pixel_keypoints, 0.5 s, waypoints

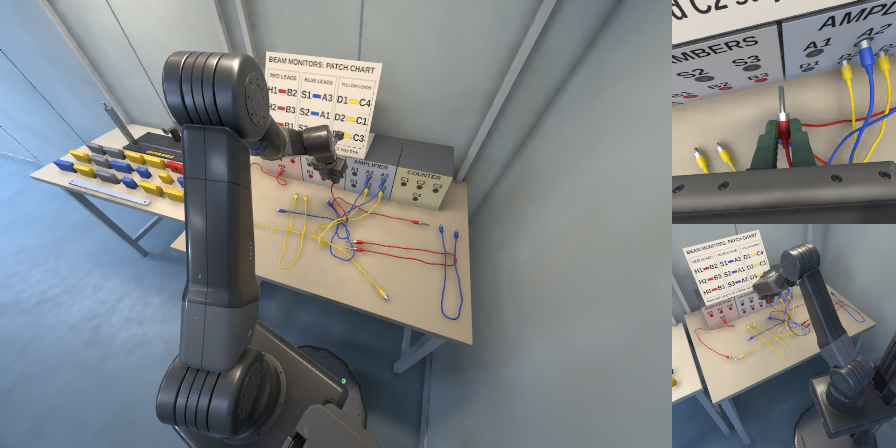R -4 -166 867, 19 30 93, 90 34 -29, 12. Base. Head -57 50. Camera 1531, 0 -64 -77

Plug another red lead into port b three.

R489424587492445575497446581 B500500500
